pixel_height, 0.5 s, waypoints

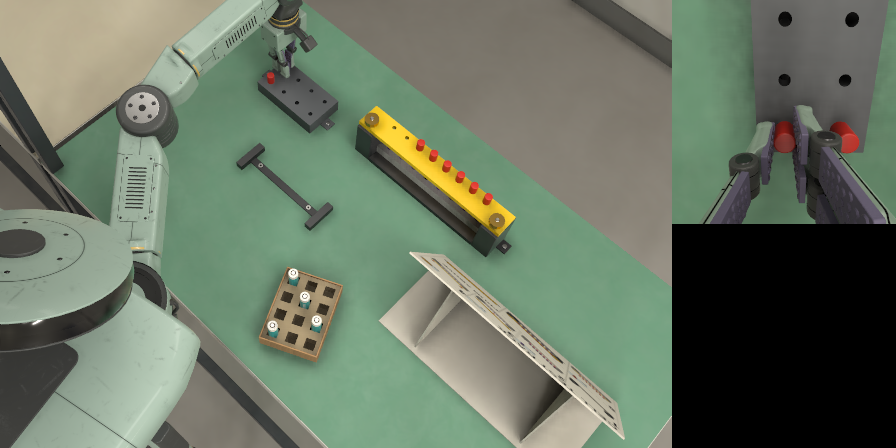R -66 1313 1013, 0 100 0, -69 0 -72, 13. Base. Camera 1367, 3 90 43, 100 -3 0

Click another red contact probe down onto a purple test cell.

R287050104500501500487 B500500500
